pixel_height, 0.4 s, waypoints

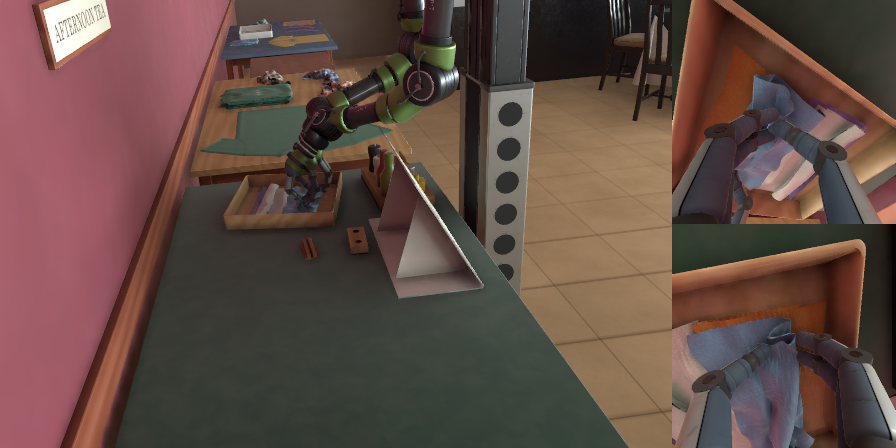R -107 717 1800, 17 98 -4, 97 -18 -18, 27, tips 0 -23 145, 12 21 147, -12 21 146. L -151 689 1638, -13 99 8, -93 -9 -37, 0, tips 0 -3 143, 12 -14 146, -12 -15 144. Base. Camera 743, -3 42 90, 100 7 0

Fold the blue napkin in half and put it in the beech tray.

R318187024500498498473t500515495i500486496m500487496 L299200054t500488492i500514494m500506498
